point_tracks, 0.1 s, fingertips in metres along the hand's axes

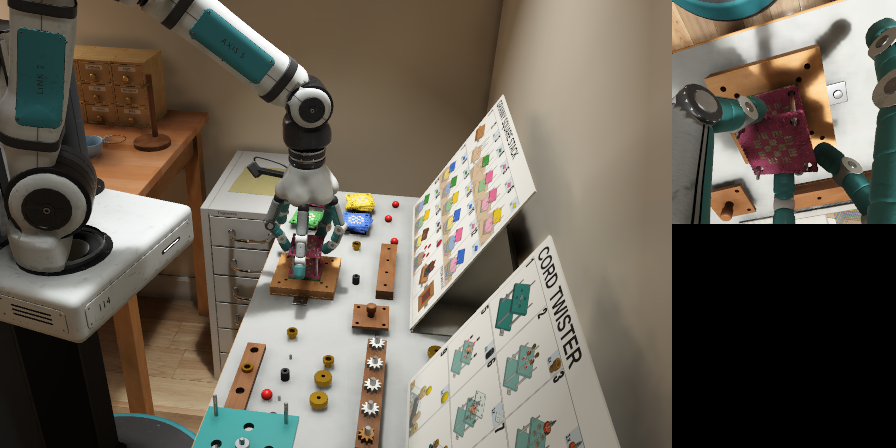R -51 30 1129, -3 87 49, 97 -10 22, 52, tips 0 -35 146, 89 -29 145, 19 26 146, -21 29 147, -96 -31 142. Base. Camera 658, 3 -87 -49
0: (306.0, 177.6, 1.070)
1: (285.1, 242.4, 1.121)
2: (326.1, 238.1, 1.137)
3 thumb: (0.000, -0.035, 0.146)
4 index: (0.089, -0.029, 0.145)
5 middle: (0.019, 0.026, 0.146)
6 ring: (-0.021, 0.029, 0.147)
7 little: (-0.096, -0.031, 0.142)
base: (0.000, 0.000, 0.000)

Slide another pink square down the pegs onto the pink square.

0: (306.0, 179.1, 1.071)
1: (289.5, 243.2, 1.125)
2: (321.7, 239.9, 1.137)
3 thumb: (0.000, -0.028, 0.144)
4 index: (0.089, -0.028, 0.146)
5 middle: (0.018, 0.025, 0.146)
6 ring: (-0.016, 0.020, 0.144)
